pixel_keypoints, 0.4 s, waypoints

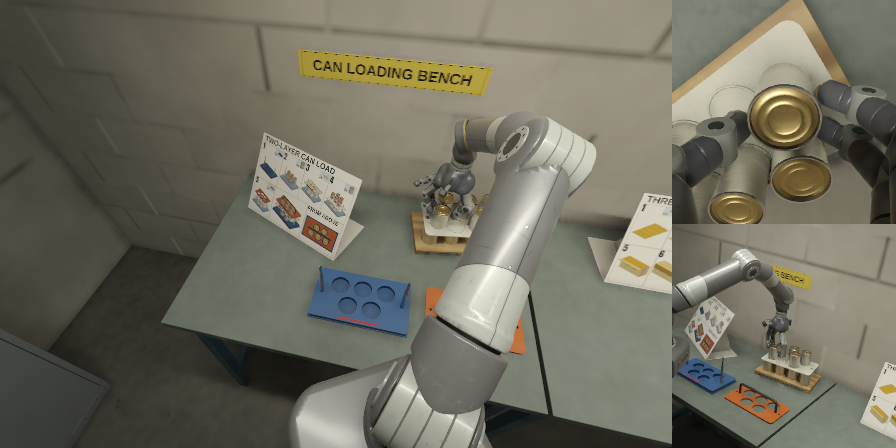R 354 -52 1050, 0 64 77, -75 -50 42, 49, tips 0 -37 176, 30 34 178, 0 35 178, -30 125 157. Base. Camera 928, 0 -65 -76

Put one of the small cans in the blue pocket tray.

R617434500614481503599470496t500512498i500491499m500490499r500496503 B500500500
